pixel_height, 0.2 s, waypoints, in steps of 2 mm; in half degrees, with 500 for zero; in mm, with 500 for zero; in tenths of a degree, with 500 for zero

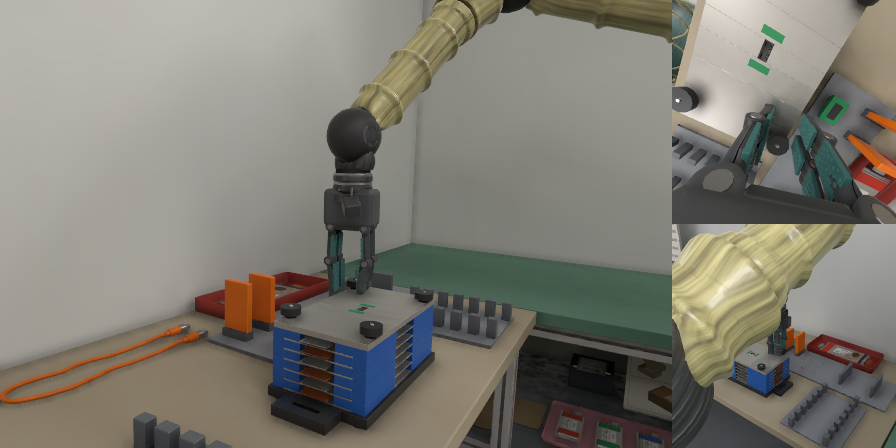R 29 182 729, 1 100 0, -94 1 34, 34. Base. Camera 1130, 0 13 99, 100 -3 0

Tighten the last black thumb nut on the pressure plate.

R356277474500500500500
